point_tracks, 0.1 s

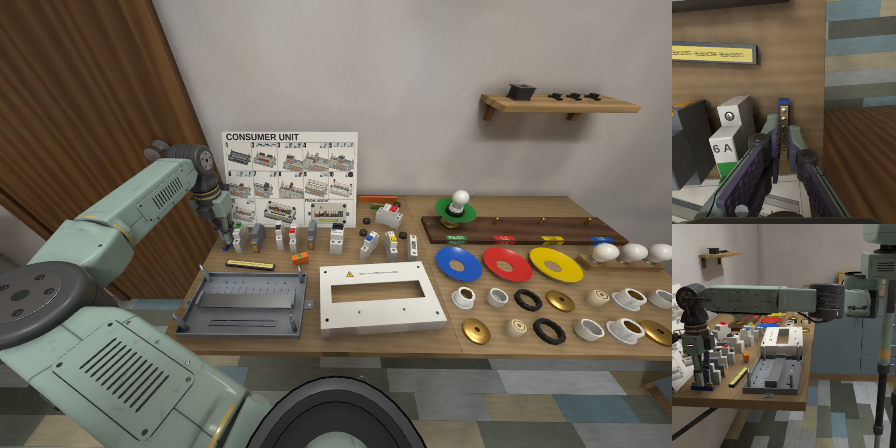R -332 35 681, 0 74 67, -100 -6 7, 7. Base. Head 0 42. Camera 516, 0 -74 -67
0: (211.4, 202.7, 0.601)
1: (230.3, 234.7, 0.680)
2: (221.7, 234.1, 0.682)
base: (0.000, 0.000, 0.000)
head: (0.001, 0.734)

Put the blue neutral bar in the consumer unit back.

0: (205.9, 192.9, 0.575)
1: (225.1, 227.2, 0.655)
2: (218.4, 226.8, 0.657)
